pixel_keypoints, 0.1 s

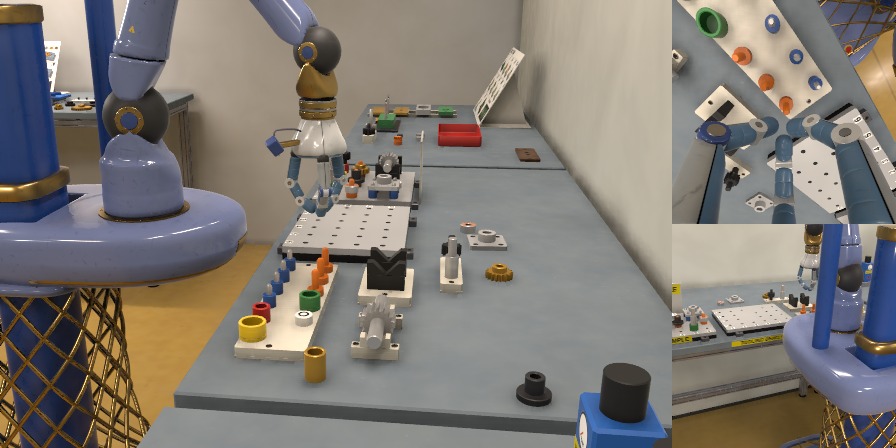R -28 -27 1185, 0 95 30, -21 -29 93, 9, tips 0 -15 143, 10 6 142, -10 6 142. Base. Camera 446, -1 -95 -30

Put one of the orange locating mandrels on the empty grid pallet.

R481373504488486496477474512t500491504i511507505m489507505 B500500500
